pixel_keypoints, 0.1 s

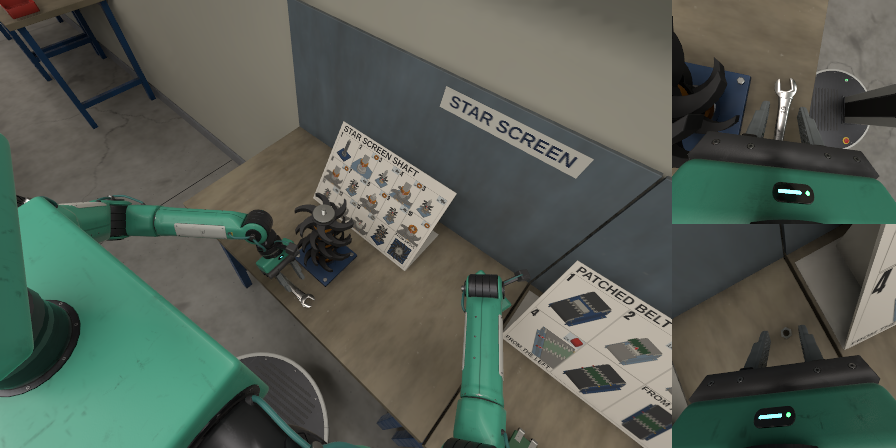R 451 202 946, 49 23 84, 47 73 -49, 42. L -122 167 955, 39 77 51, -66 62 -42, 42. Base. Camera 956, 2 -55 -83

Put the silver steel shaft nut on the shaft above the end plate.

R650599508647590507662616507 L437539500 B500500500
